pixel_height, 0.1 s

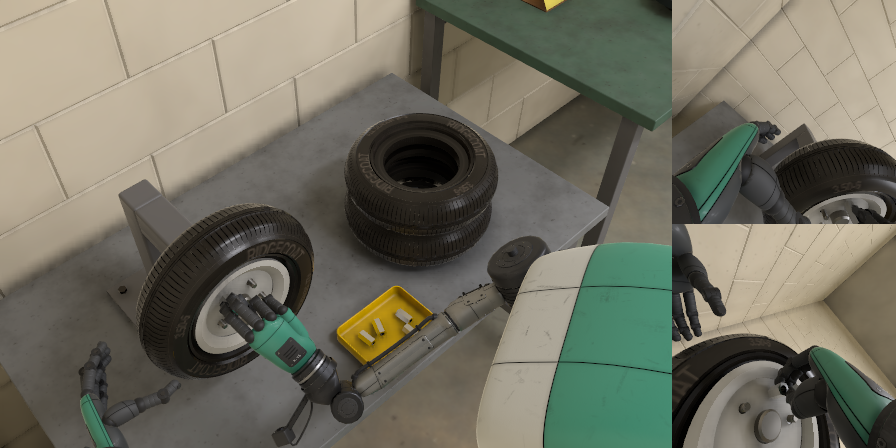R -189 901 658, -64 0 76, -29 -92 -25, 0, tips 2 51 117, 24 58 124, 6 54 124, -10 43 56, -22 42 51. L -328 933 576, 48 1 88, 88 -1 -48, 96, tips 15 21 118, 21 -115 119, 4 -115 120, -13 -116 117, -28 -113 96. Base. Camera 1208, -3 74 67, 100 4 0

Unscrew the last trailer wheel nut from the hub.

R234307304540499452500t515511496i498490497m499490495r500500500l500500500 L137365275t500499500i500500500m500501500r500500500l500501500 B500500500
